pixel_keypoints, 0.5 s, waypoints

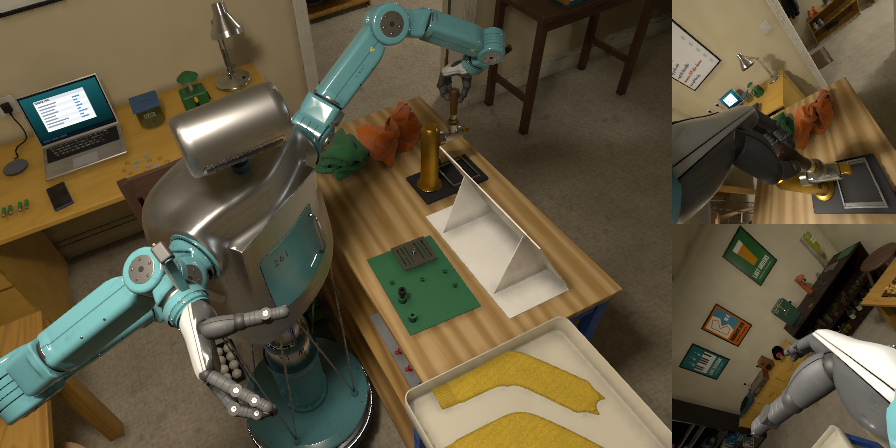R -78 167 653, 98 4 -19, -12 90 -41, 96, tips 15 -12 123, 21 106 124, 4 106 125. L 340 -364 1508, 11 67 73, 74 44 -52, 18, tips 16 -29 124, 24 -62 125, 7 -63 125. Base. Camera 1223, -11 -67 -73

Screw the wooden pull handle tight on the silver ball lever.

R347686500 L619253499616312501617306498t500481494i498508497m500509497 B500500500
